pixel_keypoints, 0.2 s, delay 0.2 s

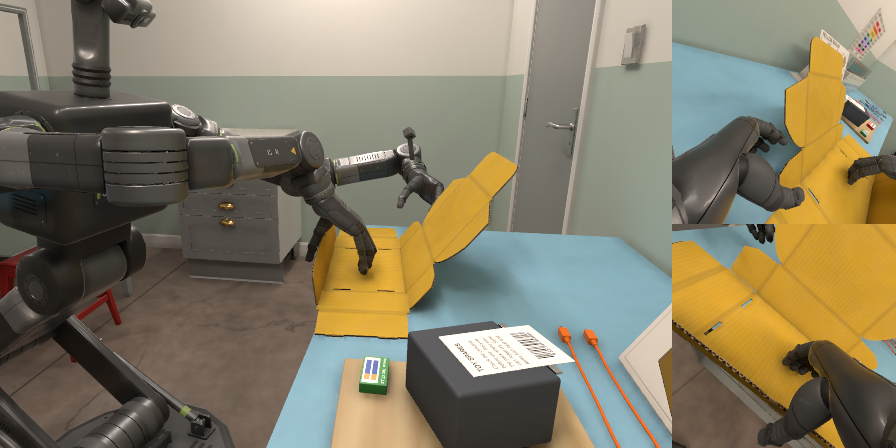R 3 70 912, -17 92 34, 98 15 9, 88, tips 15 -7 124, 21 96 125, 4 96 125, -12 97 122, -28 95 107. L 186 -39 1089, -50 62 -60, -85 -23 47, 69, tips 16 -11 125, 21 -89 126, 4 -102 126, -13 -94 122, -28 -95 107. Base. Camera 356, 0 -96 -29

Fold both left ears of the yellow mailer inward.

R512468500475548501526559500t500503500i500500500m500504500r500500500l500502499 L597436490567486495596493501t500490499i500505499m500514500r500520500l500521502 B500500500
